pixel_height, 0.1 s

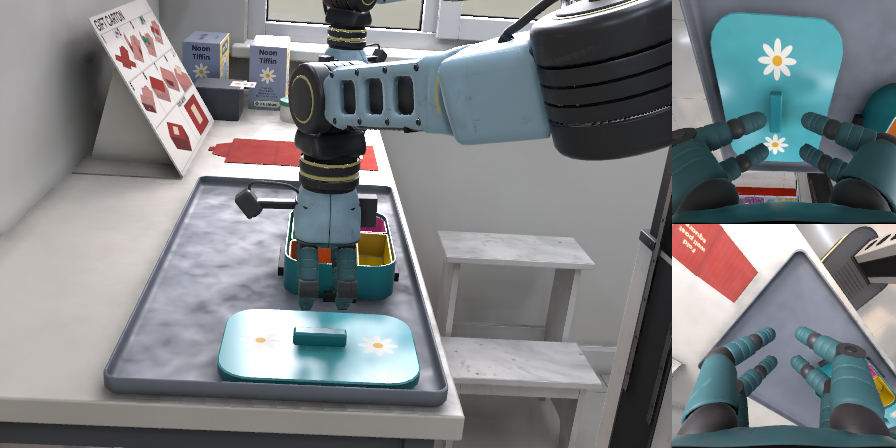R 26 297 1183, 0 100 0, 73 0 -68, 19, tips 18 -16 130, 19 19 131, -19 15 131, -19 -16 131. L 9 367 718, 1 100 0, -7 0 100, 30, tips 19 23 109, 19 -23 109, -19 -23 109, -19 23 109. Base. Camera 422, 2 36 93, 100 -6 0

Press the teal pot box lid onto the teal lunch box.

R339131125500500500499i500500500m500500500r500500500 L320318044500505502500t500500500i500500500m500500500r500500500 B500500500
